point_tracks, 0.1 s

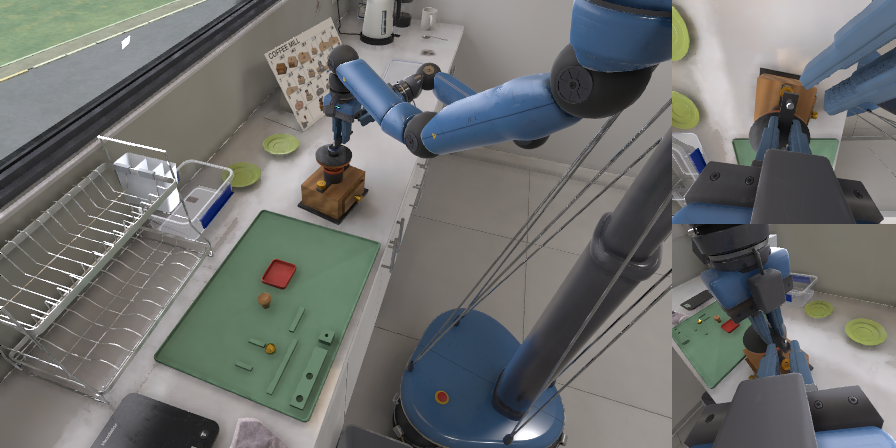R 76 -307 1208, -85 52 5, -37 -67 65, 19. L 17 -250 1195, -1 69 72, 85 39 -37, 17. Base. Camera 1737, 1 -70 -71
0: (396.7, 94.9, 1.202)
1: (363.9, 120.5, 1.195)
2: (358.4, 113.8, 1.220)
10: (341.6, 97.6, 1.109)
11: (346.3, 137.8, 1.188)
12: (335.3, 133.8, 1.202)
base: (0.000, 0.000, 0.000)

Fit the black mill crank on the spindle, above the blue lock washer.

0: (394.4, 96.2, 1.203)
1: (361.8, 121.9, 1.196)
2: (356.3, 115.2, 1.221)
10: (341.4, 97.8, 1.109)
11: (343.7, 136.9, 1.192)
12: (337.8, 134.8, 1.199)
